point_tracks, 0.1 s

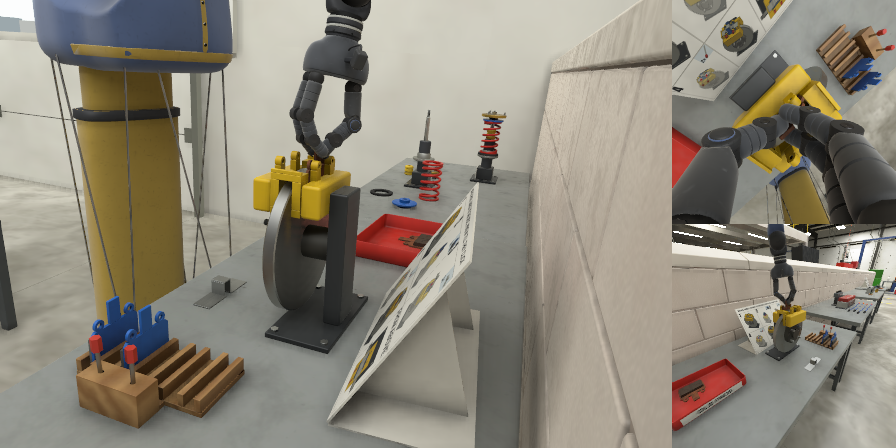R -24 -133 834, -20 96 20, -90 -10 -41, 0, tips 0 -6 175, 15 3 176, -15 9 178. Base. Camera 463, 6 -95 -31
0: (334.5, 72.8, 0.810)
1: (326.1, 145.9, 0.838)
2: (315.3, 143.9, 0.829)
3: (0.000, -0.006, 0.175)
4: (0.015, 0.003, 0.176)
5: (-0.015, 0.009, 0.178)
base: (0.000, 0.000, 0.000)

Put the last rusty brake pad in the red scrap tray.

0: (334.7, 71.3, 0.809)
1: (326.3, 144.5, 0.837)
2: (315.5, 142.6, 0.829)
3: (0.000, 0.011, 0.166)
4: (0.015, -0.008, 0.170)
5: (-0.015, -0.007, 0.170)
